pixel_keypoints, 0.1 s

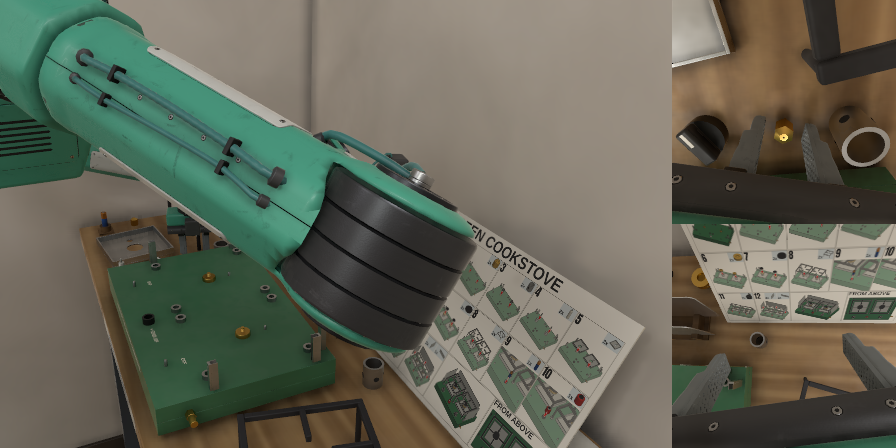R 66 69 898, 42 63 65, 59 35 -72, 110. L -324 77 1465, -3 90 43, 98 -5 18, 36. Base. Camera 717, 3 -91 -42

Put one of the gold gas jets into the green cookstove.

R512491500 L356479500372548500347550500 B500500500
